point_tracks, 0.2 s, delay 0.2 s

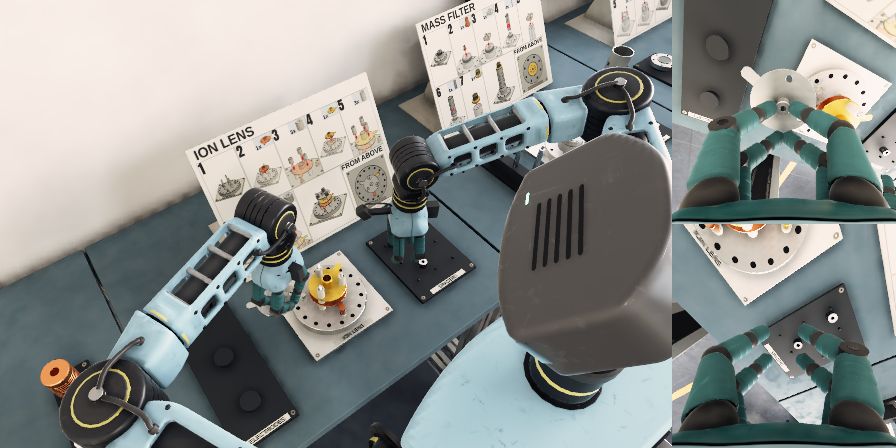R 129 46 962, 3 63 77, -7 -77 64, 28, tips 18 -22 131, 19 22 131, -19 22 131, -19 -21 131. L -92 129 883, 3 64 77, 52 -67 53, 10, tips 19 12 131, 19 -14 131, -19 -6 128, -19 6 128. Base. Camera 892, -4 -63 -77
0: (407.6, 205.4, 0.869)
1: (404.4, 257.1, 0.946)
2: (400.4, 236.9, 0.977)
3: (0.018, -0.022, 0.131)
4: (0.019, 0.022, 0.131)
5: (-0.019, 0.022, 0.131)
6: (-0.019, -0.021, 0.131)
10: (274.0, 256.6, 0.790)
11: (287.6, 290.1, 0.891)
12: (277.9, 302.9, 0.875)
13: (0.019, 0.012, 0.131)
14: (0.019, -0.014, 0.131)
15: (-0.019, -0.006, 0.128)
16: (-0.019, 0.006, 0.128)
base: (0.000, 0.000, 0.000)

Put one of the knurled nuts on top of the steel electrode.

0: (439.5, 207.5, 0.931)
1: (438.0, 255.1, 1.009)
2: (427.1, 237.4, 1.038)
3: (0.018, -0.023, 0.131)
5: (-0.019, 0.021, 0.131)
6: (-0.019, -0.021, 0.130)
10: (326.5, 229.2, 0.815)
11: (333.8, 267.3, 0.912)
12: (326.2, 274.2, 0.903)
13: (0.019, 0.002, 0.127)
14: (0.019, 0.001, 0.124)
15: (-0.019, 0.000, 0.124)
16: (-0.019, -0.002, 0.124)
